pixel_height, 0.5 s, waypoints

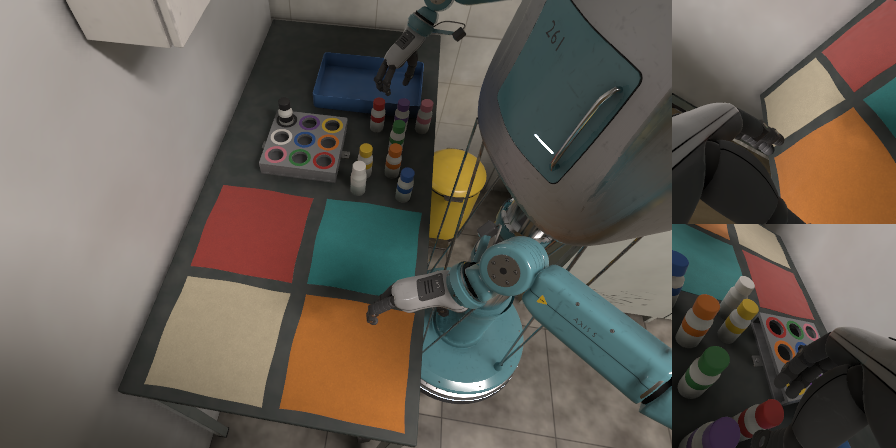R 152 730 885, 0 100 0, -84 0 -54, 44, tips 15 17 124, 21 76 125, 4 77 125. L 119 683 261, 0 100 0, 100 0 3, 96, tips 15 12 123, 21 -106 124, 4 -106 125. Base. Camera 885, 0 84 54, 100 0 0

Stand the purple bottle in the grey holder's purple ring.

R405094124500497499499t500500500i500500500m500499500 L408311203 B500500500
